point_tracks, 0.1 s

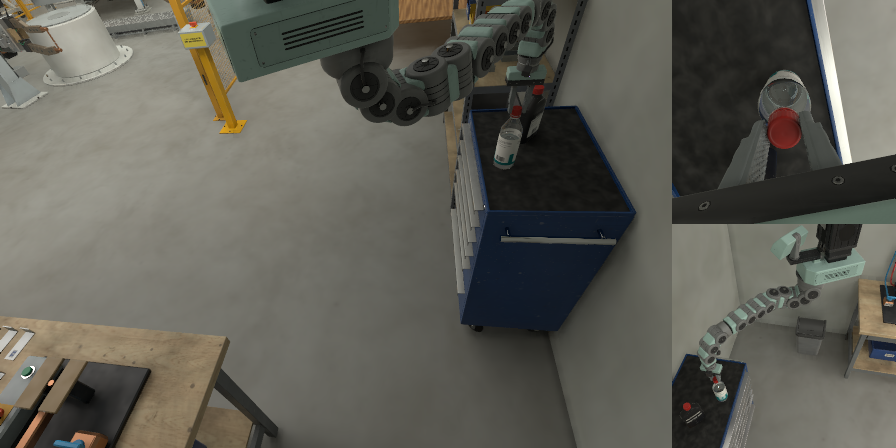R 637 -405 1264, 14 68 72, -97 -4 23, 34. Base. Camera 976, -14 -67 -73
0: (524.3, 74.5, 1.177)
1: (524.4, 107.5, 1.258)
2: (507.9, 108.0, 1.270)
base: (0.000, 0.000, 0.000)

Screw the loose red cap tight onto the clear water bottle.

0: (523.3, 77.1, 1.182)
1: (518.2, 110.5, 1.265)
2: (512.2, 109.5, 1.274)
